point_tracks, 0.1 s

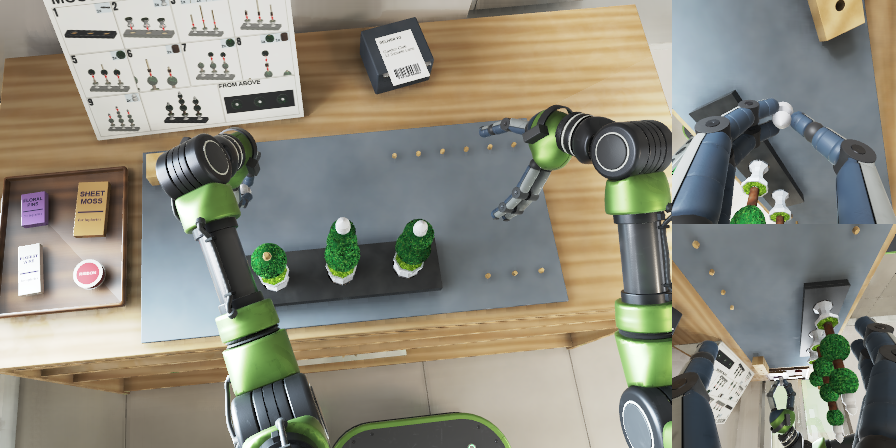R 257 -85 955, -50 34 80, 11 94 -33, 126, tips 0 -74 145, 12 73 146, -12 73 147. L -157 -62 1013, 0 32 95, 41 -86 29, 9, tips 0 14 145, 12 -13 147, -12 -11 146. Camera 1082, -1 -33 -94
0: (553.8, 136.1, 0.859)
1: (486.2, 129.8, 0.979)
2: (503.9, 212.4, 0.931)
3: (0.000, -0.074, 0.145)
4: (0.012, 0.073, 0.146)
5: (-0.012, 0.073, 0.147)
10: (231.4, 156.4, 0.900)
11: (247.1, 179.2, 1.018)
12: (239.4, 193.6, 1.009)
13: (0.000, 0.014, 0.145)
14: (0.012, -0.013, 0.147)
15: (-0.012, -0.011, 0.146)

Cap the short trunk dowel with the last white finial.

0: (553.7, 136.0, 0.859)
1: (486.1, 129.8, 0.979)
2: (503.7, 212.1, 0.931)
3: (0.000, -0.073, 0.146)
5: (-0.012, 0.073, 0.146)
10: (232.6, 167.4, 0.848)
11: (247.9, 193.2, 0.964)
12: (242.0, 203.6, 0.958)
13: (0.000, 0.006, 0.142)
14: (0.012, -0.005, 0.144)
15: (-0.012, -0.008, 0.145)
